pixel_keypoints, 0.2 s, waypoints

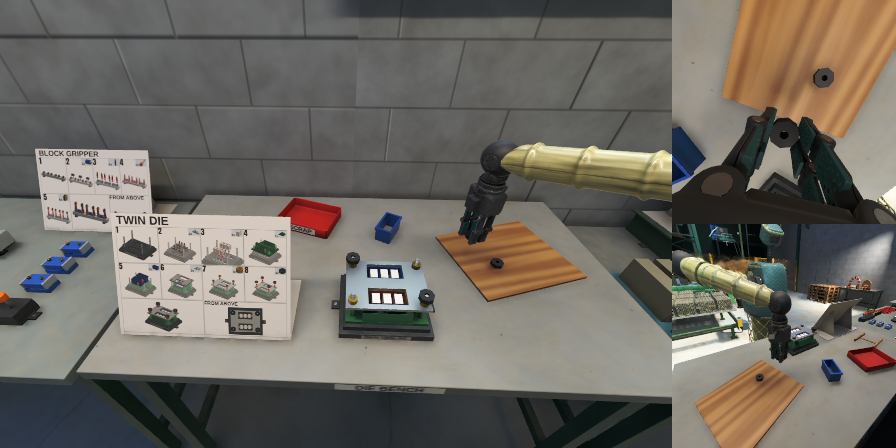R 394 26 837, 0 79 61, 31 58 -75, 31. Base. Camera 659, 0 -79 -62

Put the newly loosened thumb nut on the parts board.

R657462544641507536646519545 B500500500
